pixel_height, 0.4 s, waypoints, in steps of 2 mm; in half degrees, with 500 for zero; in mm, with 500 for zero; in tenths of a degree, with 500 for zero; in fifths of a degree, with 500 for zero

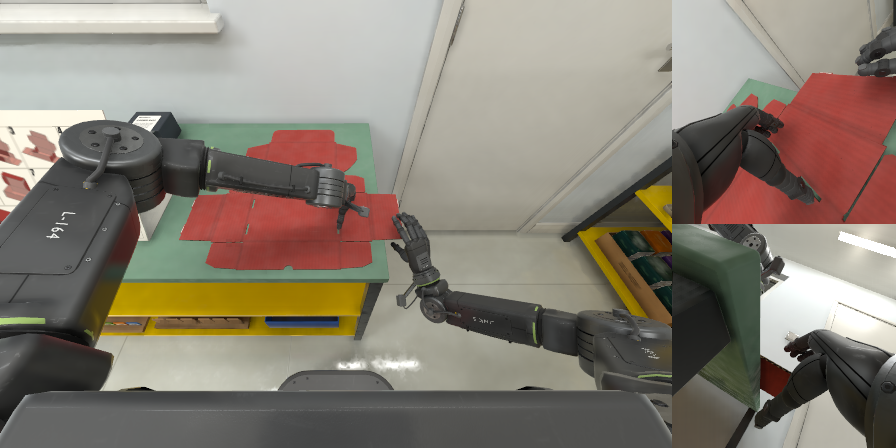R 153 543 360, -42 20 88, -8 -98 18, 81, tips 13 -10 103, 18 89 104, 3 90 105, -11 90 102, -24 88 86. L 24 513 408, 0 100 0, -34 0 -94, 81, tips 13 11 103, 18 -89 104, 3 -90 105, -11 -90 102, -24 -88 86. Base. Head 0 54. Camera 1305, 0 81 58, 100 0 0

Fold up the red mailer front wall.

R393230381499500500500t500500500i500500500m500500500r500500500l500500500 L344210396500499500500t499500500m501500501 B500500500 E500500
